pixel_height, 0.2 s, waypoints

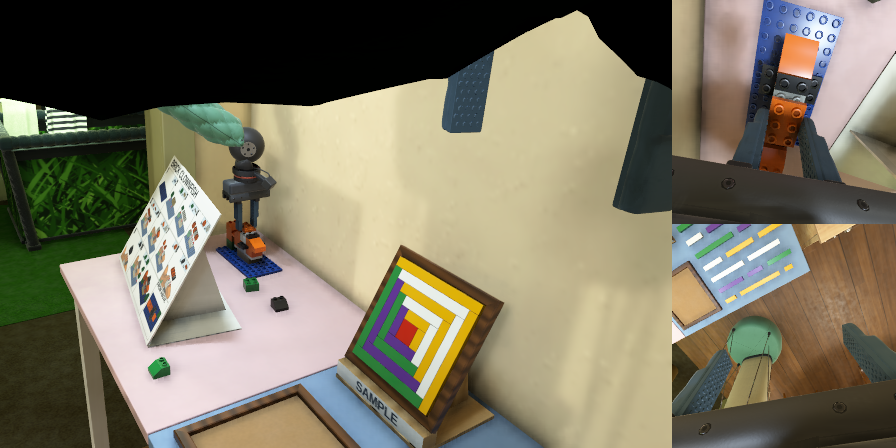R 93 54 249, 0 100 0, 35 0 -94, 110. L -195 571 1367, 0 100 0, -81 0 -58, 31. Base. Camera 672, 2 38 93, 100 -6 0

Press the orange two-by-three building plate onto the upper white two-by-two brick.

R538136618500500500500 L246224098500500500491 B500500500
